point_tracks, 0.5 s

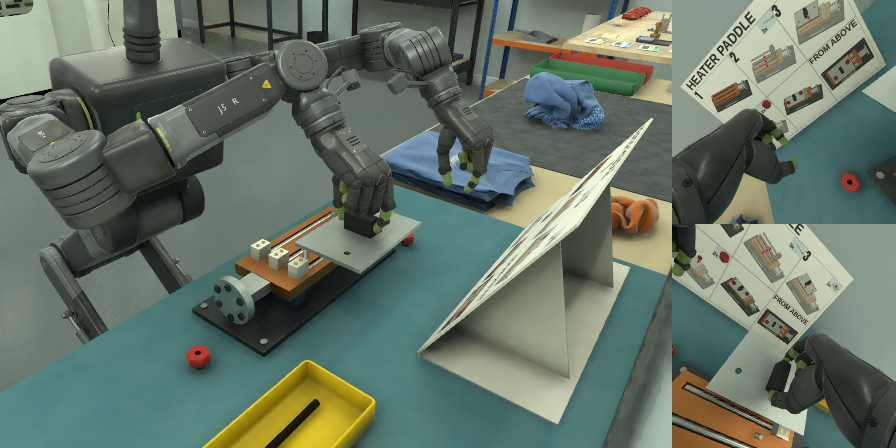R 37 -8 770, -2 87 50, 80 31 -51, 29, tips 15 16 124, 15 75 125, 6 44 63, -10 42 56, -21 41 51. L 211 -72 916, -3 86 50, -75 -35 56, 12, tips 16 -27 124, 15 -66 125, 6 -43 74, -10 -40 66, -21 -39 60. Base. Camera 1375, 2 -86 -50
0: (364.5, 139.4, 0.710)
1: (346.7, 212.5, 0.782)
2: (374.6, 223.0, 0.757)
3: (0.015, 0.016, 0.124)
4: (0.015, 0.075, 0.125)
5: (0.006, 0.044, 0.063)
6: (-0.010, 0.042, 0.056)
7: (-0.021, 0.041, 0.051)
10: (468.2, 113.7, 0.855)
11: (449.5, 178.3, 0.925)
12: (466.0, 184.0, 0.907)
13: (0.016, -0.027, 0.124)
14: (0.015, -0.066, 0.125)
15: (0.006, -0.043, 0.074)
16: (-0.010, -0.040, 0.066)
17: (-0.021, -0.039, 0.060)
base: (0.000, 0.000, 0.000)

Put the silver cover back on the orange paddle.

0: (322.1, 126.8, 0.782)
1: (312.7, 195.9, 0.851)
2: (329.4, 202.3, 0.834)
3: (0.016, 0.034, 0.121)
4: (0.017, 0.057, 0.121)
5: (0.006, 0.045, 0.063)
6: (-0.011, 0.043, 0.056)
7: (-0.021, 0.042, 0.050)
10: (468.1, 113.9, 0.856)
11: (449.5, 178.5, 0.925)
12: (465.9, 184.1, 0.907)
13: (0.015, -0.028, 0.124)
16: (-0.010, -0.040, 0.065)
